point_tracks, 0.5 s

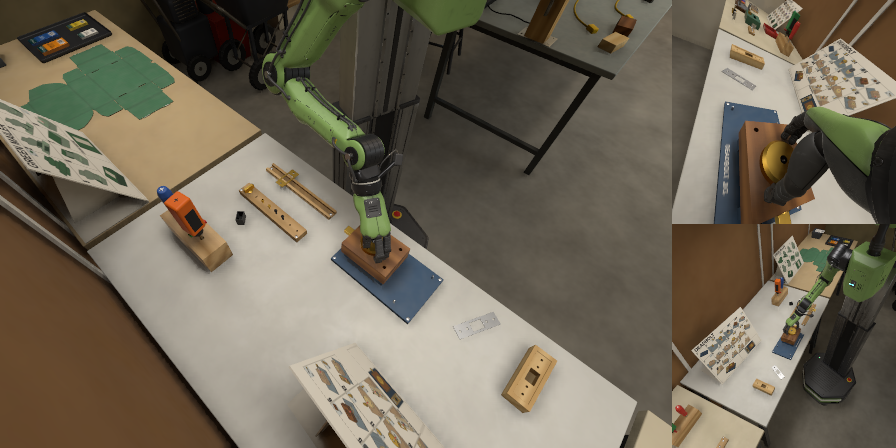R 93 39 820, 0 54 84, 21 82 -53, 76, tips 15 1 124, 24 92 125, 6 92 125, -10 40 66. Base. Camera 806, 1 -54 -84
0: (379.5, 210.8, 0.719)
1: (368.6, 223.0, 0.845)
2: (379.5, 256.8, 0.794)
3: (0.015, 0.001, 0.124)
4: (0.024, 0.092, 0.125)
5: (0.006, 0.092, 0.125)
6: (-0.010, 0.040, 0.066)
base: (0.000, 0.000, 0.000)

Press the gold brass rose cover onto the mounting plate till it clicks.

0: (379.5, 210.8, 0.719)
1: (370.0, 227.6, 0.837)
2: (377.7, 251.6, 0.802)
3: (0.015, 0.010, 0.124)
4: (0.024, 0.083, 0.125)
5: (0.006, 0.085, 0.125)
